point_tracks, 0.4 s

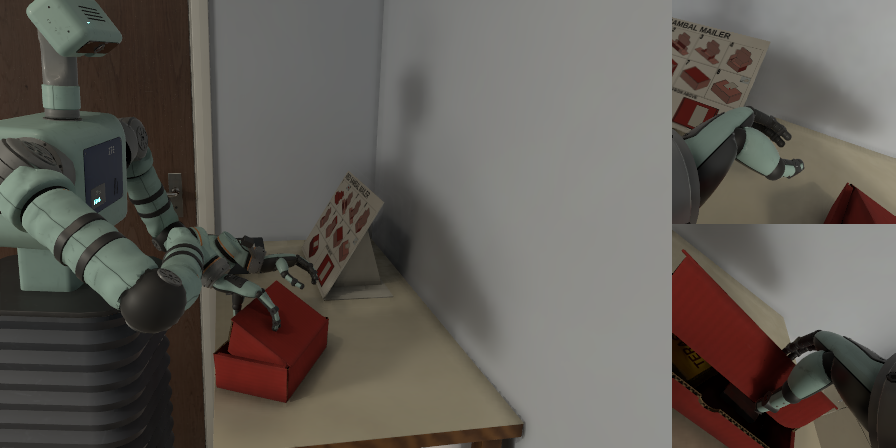R -156 197 1099, 20 96 21, 93 -12 -35, 71, tips 12 -1 106, 18 82 106, 4 83 106. L -67 133 1301, 68 62 -40, -67 30 -68, 30, tips 13 -18 104, 18 -61 105, 3 -60 105. Base. Camera 610, 3 -96 -28
0: (240.7, 266.1, 1.074)
1: (235.2, 325.3, 1.115)
2: (276.0, 322.5, 1.084)
3: (0.012, -0.001, 0.106)
4: (0.018, 0.082, 0.106)
5: (0.004, 0.083, 0.106)
10: (273.1, 247.5, 1.349)
11: (298.4, 284.4, 1.284)
12: (313.6, 276.4, 1.318)
13: (0.013, -0.018, 0.104)
14: (0.018, -0.061, 0.105)
15: (0.003, -0.060, 0.105)
base: (0.000, 0.000, 0.000)

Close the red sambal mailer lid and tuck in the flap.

0: (237.2, 270.4, 1.080)
1: (233.7, 328.7, 1.119)
2: (268.1, 327.1, 1.092)
3: (0.014, 0.000, 0.106)
4: (0.018, 0.079, 0.106)
5: (0.004, 0.080, 0.106)
10: (273.1, 247.5, 1.349)
11: (298.5, 284.3, 1.284)
12: (313.6, 276.3, 1.318)
14: (0.018, -0.061, 0.106)
15: (0.002, -0.060, 0.105)
